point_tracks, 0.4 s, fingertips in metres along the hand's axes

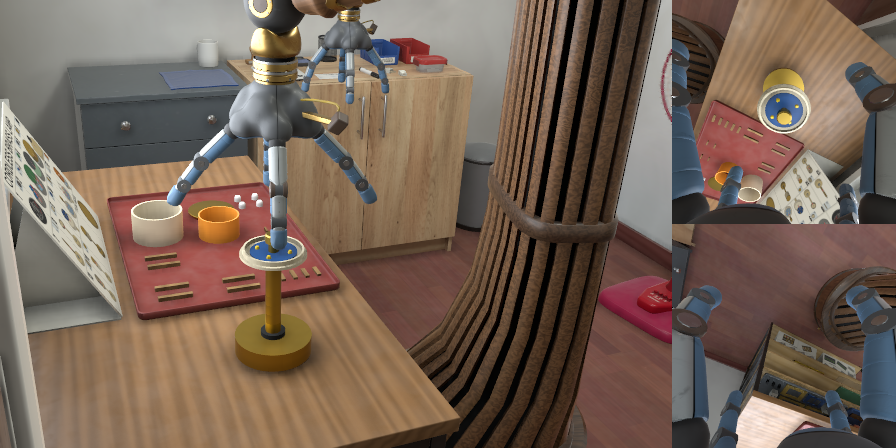R 26 -375 2049, -4 91 42, 9 42 -90, 195, tips 0 -110 179, 109 0 179, 0 109 179, -109 0 179. L -89 -29 1074, -4 91 42, 13 42 -90, 195, tips 0 109 179, 138 0 164, 0 -109 179, -138 0 163. Base. Camera 681, 4 -91 -42
0: (346.7, 41.6, 1.999)
1: (341.0, 76.2, 2.147)
2: (348.7, 96.5, 1.952)
3 thumb: (0.000, -0.110, 0.179)
4 index: (0.109, 0.000, 0.179)
5 middle: (0.000, 0.109, 0.179)
6 ring: (-0.109, 0.000, 0.179)
10: (273.8, 121.9, 1.024)
11: (277.9, 235.3, 0.977)
12: (269.2, 175.6, 1.171)
13 thumb: (0.000, 0.109, 0.179)
14 index: (0.138, 0.000, 0.164)
15 middle: (0.000, -0.109, 0.179)
16 ring: (-0.138, 0.000, 0.163)
base: (0.000, 0.000, 0.000)

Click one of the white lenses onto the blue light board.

0: (346.6, 41.6, 1.999)
1: (340.9, 76.3, 2.147)
2: (348.7, 96.5, 1.952)
10: (273.3, 117.7, 1.027)
11: (277.5, 229.3, 0.984)
12: (268.7, 172.7, 1.170)
13 thumb: (0.000, 0.101, 0.178)
14 index: (0.146, 0.000, 0.158)
15 middle: (0.000, -0.103, 0.179)
16 ring: (-0.146, 0.000, 0.158)
